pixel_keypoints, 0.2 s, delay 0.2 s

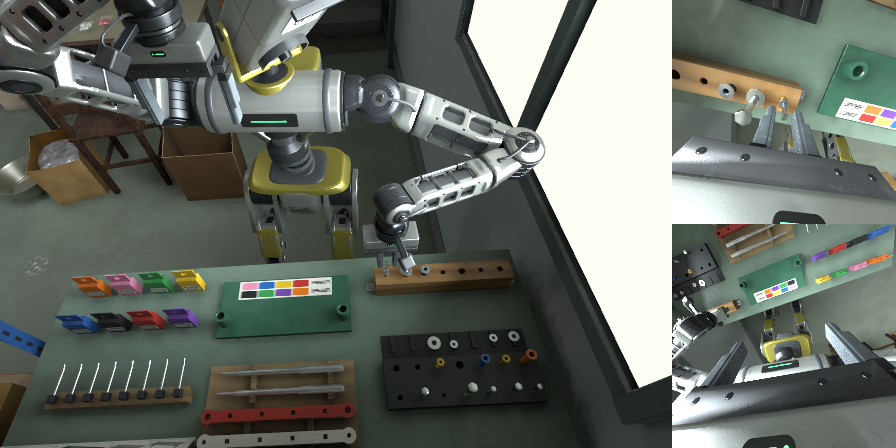R -206 -162 552, 6 59 81, -100 -2 9, 110. L 119 86 862, 6 59 80, -100 7 2, 23. Base. Camera 881, -6 -59 -81

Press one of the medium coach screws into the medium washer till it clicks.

R324214500 L556524460 B500500500
